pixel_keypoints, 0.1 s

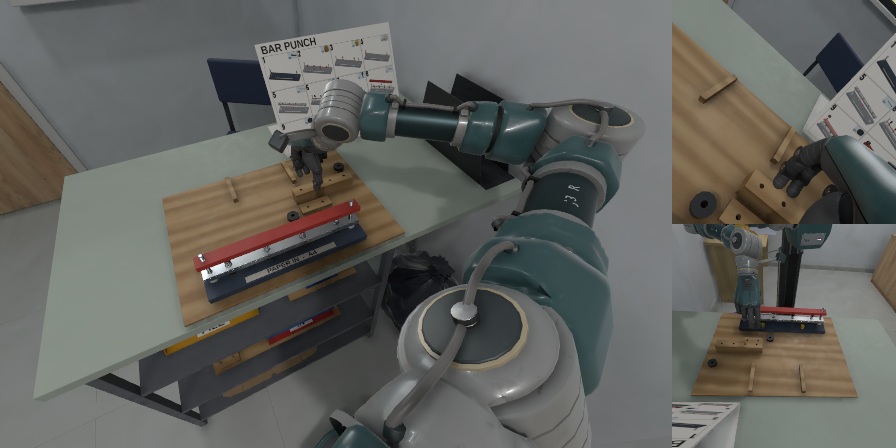R -59 -103 654, 1 66 75, -53 -63 56, 44, tips 14 17 124, 24 76 126, 6 76 125, -10 41 64, -21 39 59. Base. Camera 1348, 0 -65 -76

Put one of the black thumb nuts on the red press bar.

R480342563489422561476403551t500500500m500499500r500499501l500500500
